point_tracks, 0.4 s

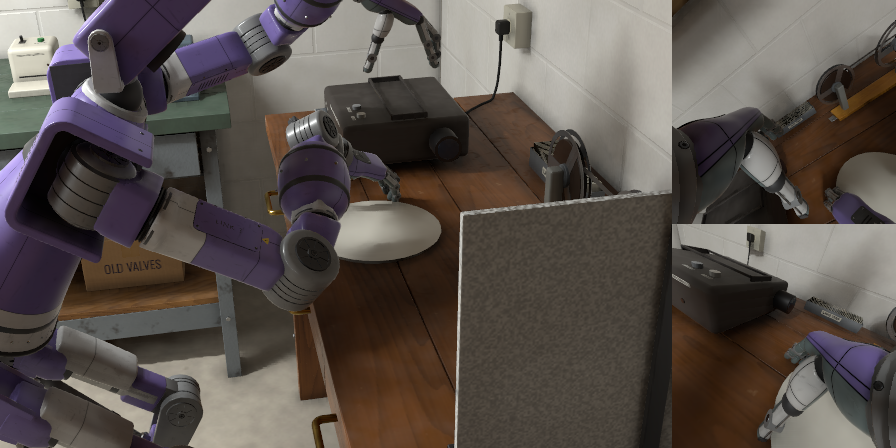R 45 -47 1678, -3 71 70, 91 -26 31, 96, tips 17 -12 123, 21 106 124, 4 107 125, -12 107 121. L 114 -280 1565, 4 89 45, -99 11 -12, 96, tips 15 12 123, 21 -106 124, 4 -106 125, -13 -107 122. Camera 738, -4 -89 -46
0: (362.2, 148.5, 1.594)
1: (330.6, 206.1, 1.660)
2: (386.9, 190.1, 1.695)
3: (0.017, -0.012, 0.123)
4: (0.021, 0.106, 0.124)
5: (0.004, 0.107, 0.125)
6: (-0.012, 0.107, 0.121)
10: (399.8, -6.9, 1.510)
11: (367.7, 65.2, 1.558)
12: (432.7, 59.5, 1.572)
13: (0.015, 0.012, 0.123)
14: (0.021, -0.106, 0.124)
15: (0.004, -0.106, 0.125)
16: (-0.013, -0.107, 0.122)

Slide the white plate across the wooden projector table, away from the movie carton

0: (374.0, 169.3, 1.518)
1: (340.2, 228.8, 1.584)
2: (398.9, 212.0, 1.619)
3: (0.014, -0.012, 0.123)
5: (0.004, 0.106, 0.125)
6: (-0.013, 0.107, 0.122)
10: (400.0, -6.8, 1.510)
11: (367.8, 65.2, 1.558)
12: (432.9, 59.6, 1.572)
